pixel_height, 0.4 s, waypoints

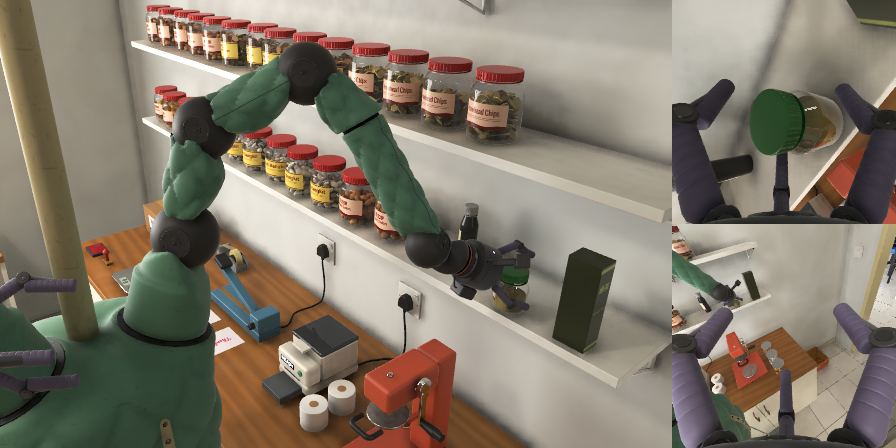R -261 353 465, 98 7 18, 19 -37 -91, 102. L 350 579 952, 79 50 35, 13 43 -89, 102. Camera 632, 0 43 90, 100 0 0

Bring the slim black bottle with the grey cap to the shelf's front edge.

R068340279500500500501 L482267083501500500500
